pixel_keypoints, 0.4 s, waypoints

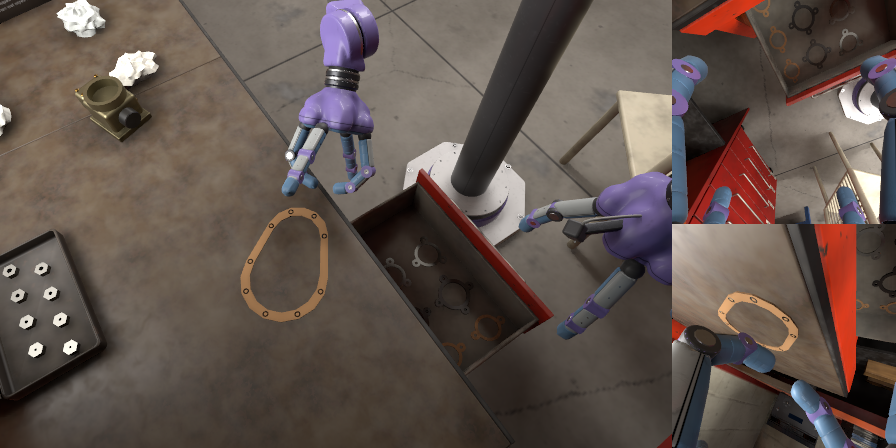R -20 -62 801, -16 96 24, 92 23 -32, 31, tips 0 -26 163, 146 0 157, 0 25 162, -146 0 157. L 370 58 606, 2 45 89, -79 -54 29, 195, tips 0 110 179, 110 0 179, 0 -110 179, -110 0 179. Camera 1635, -2 -45 -89

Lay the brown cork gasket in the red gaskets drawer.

R495416420479496481509504491t500499499m500500500 L817504500692499500841629500
